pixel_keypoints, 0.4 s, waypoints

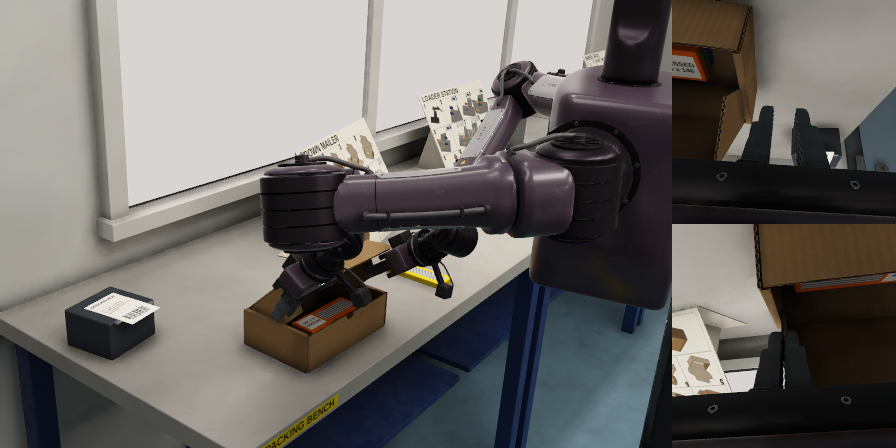R 74 92 1501, -66 34 67, -63 24 -74, 2. L -87 147 1283, -47 64 61, -61 27 -75, 18. Base. Camera 737, 4 -93 -36

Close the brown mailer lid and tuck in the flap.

R579540501538568500534572503 L480536482430604479469594495 B500500500
